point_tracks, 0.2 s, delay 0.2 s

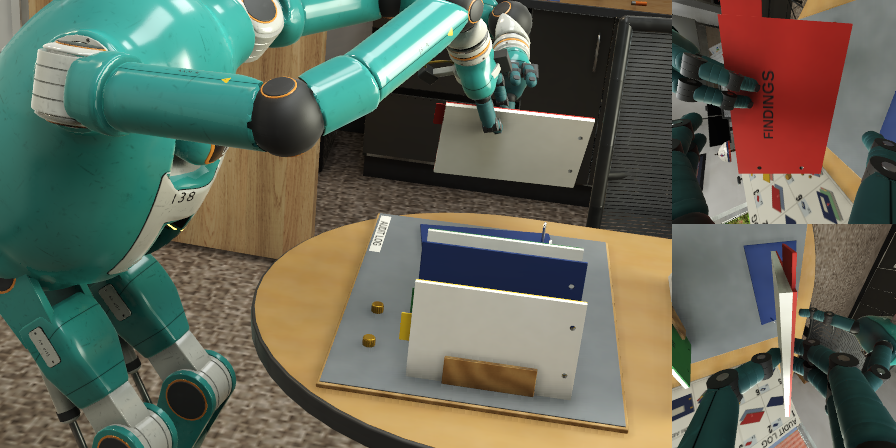R 234 -151 1639, 34 57 75, 7 -81 59, 1, tips 0 -9 145, 12 9 146, -12 10 146. L 270 -152 1707, -8 77 -63, -5 63 78, 126, tips 0 90 136, 12 -89 137, -12 -89 137. Base. Camera 1521, 6 -91 -40
0: (475.2, 63.7, 1.549)
1: (495.2, 125.0, 1.633)
2: (495.0, 114.1, 1.645)
3: (0.000, -0.009, 0.145)
4: (0.012, 0.009, 0.146)
5: (-0.012, 0.010, 0.146)
10: (510.5, 69.3, 1.782)
11: (503.9, 155.8, 1.764)
12: (520.7, 89.0, 1.650)
13: (0.000, 0.090, 0.136)
14: (0.012, -0.089, 0.137)
15: (-0.012, -0.089, 0.137)
base: (0.000, 0.000, 0.000)

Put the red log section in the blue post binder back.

0: (475.2, 63.4, 1.549)
1: (495.3, 124.3, 1.633)
2: (495.1, 114.1, 1.645)
3: (0.000, 0.021, 0.126)
4: (0.012, -0.016, 0.132)
5: (-0.012, -0.015, 0.132)
10: (513.1, 89.1, 1.763)
11: (505.1, 175.7, 1.738)
12: (523.0, 106.2, 1.629)
